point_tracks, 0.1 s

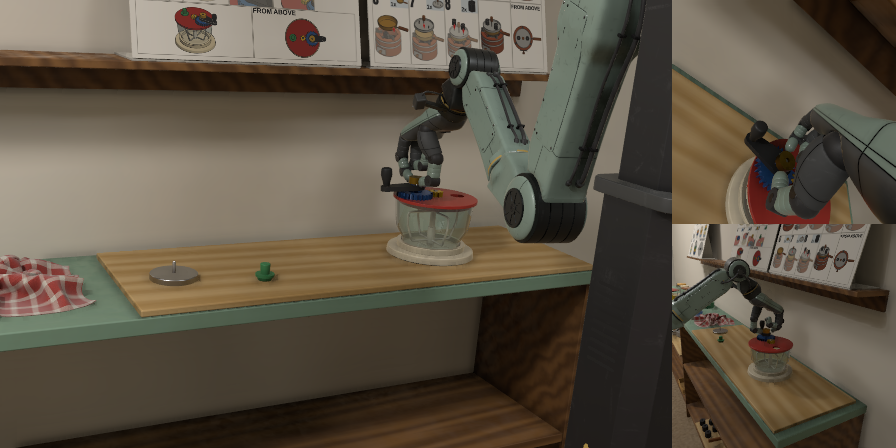R 154 -74 1636, -6 97 25, -42 -25 87, 20, tips 22 28 129, 23 83 131, 8 52 86, -13 48 76. Camera 1303, 7 -96 -25
0: (421.6, 121.2, 1.606)
1: (421.2, 186.4, 1.618)
2: (410.7, 181.9, 1.653)
3: (0.022, 0.028, 0.129)
4: (0.023, 0.083, 0.131)
5: (0.008, 0.052, 0.086)
6: (-0.013, 0.048, 0.076)

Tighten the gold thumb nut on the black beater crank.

0: (421.9, 120.7, 1.606)
1: (422.5, 185.4, 1.625)
2: (408.6, 181.7, 1.648)
3: (0.022, 0.033, 0.129)
4: (0.023, 0.079, 0.131)
5: (0.008, 0.053, 0.089)
6: (-0.013, 0.048, 0.079)
